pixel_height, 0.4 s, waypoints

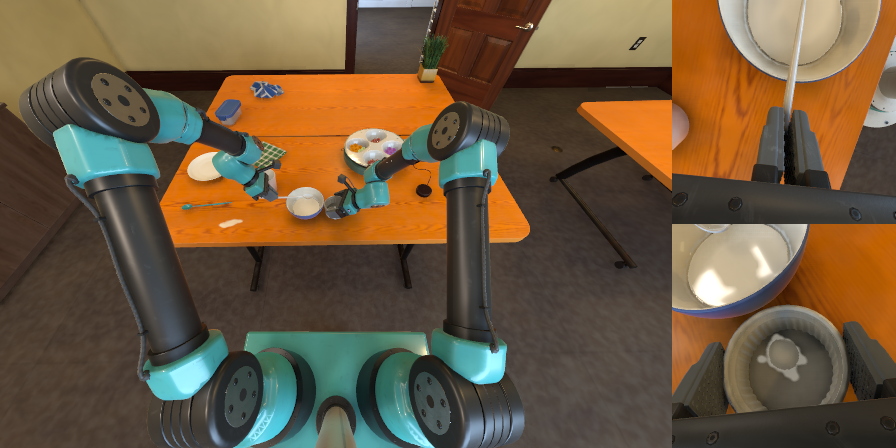R -4 710 582, -78 58 25, 31 0 95, 89. L -236 637 565, 46 89 6, 14 -1 -99, 6. Camera 750, 0 82 57, 100 0 0

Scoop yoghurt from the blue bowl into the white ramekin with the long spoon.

R334204040500500500490 L272194120497500523494
